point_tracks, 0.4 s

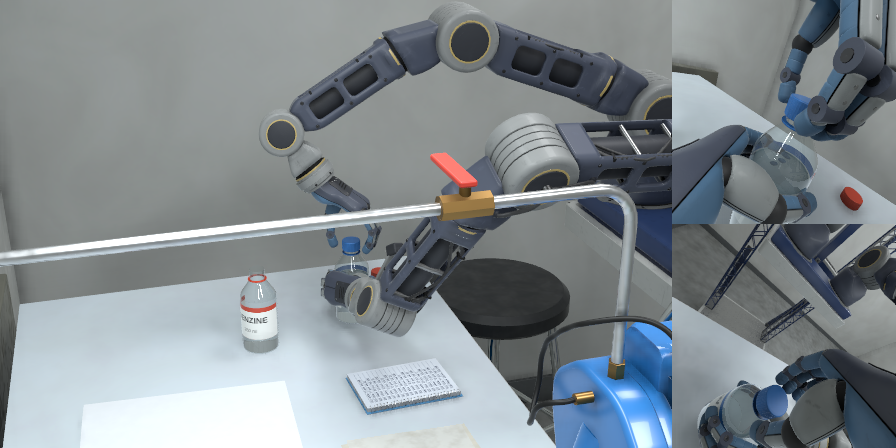R 25 29 1611, 3 92 38, 98 5 -20, 43, tips 13 11 104, 18 67 105, 3 67 106, -10 68 102. L 33 93 1657, 31 -4 95, 95 11 -30, 37, tips 14 -14 104, 17 -63 105, 4 -65 105, -10 -69 102. Camera 787, -2 -92 -38
0: (348.4, 172.0, 1.565)
1: (331.3, 239.7, 1.617)
2: (369.0, 241.8, 1.605)
3: (0.013, 0.011, 0.104)
4: (0.018, 0.067, 0.105)
5: (0.003, 0.067, 0.106)
6: (-0.010, 0.068, 0.102)
10: (332.4, 285.1, 1.543)
11: (370.7, 280.4, 1.648)
12: (338.5, 276.0, 1.665)
13: (0.014, -0.014, 0.104)
14: (0.017, -0.063, 0.105)
15: (0.004, -0.065, 0.105)
16: (-0.010, -0.069, 0.102)

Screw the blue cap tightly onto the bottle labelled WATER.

0: (348.5, 172.0, 1.565)
1: (332.9, 239.8, 1.616)
2: (367.1, 241.8, 1.605)
3: (0.013, 0.016, 0.104)
4: (0.018, 0.062, 0.105)
5: (0.003, 0.062, 0.106)
6: (-0.010, 0.063, 0.102)
10: (332.7, 287.8, 1.544)
11: (367.0, 282.4, 1.651)
12: (343.0, 279.3, 1.664)
13: (0.014, -0.050, 0.092)
14: (0.017, -0.045, 0.101)
15: (0.004, -0.054, 0.102)
16: (-0.010, -0.062, 0.101)
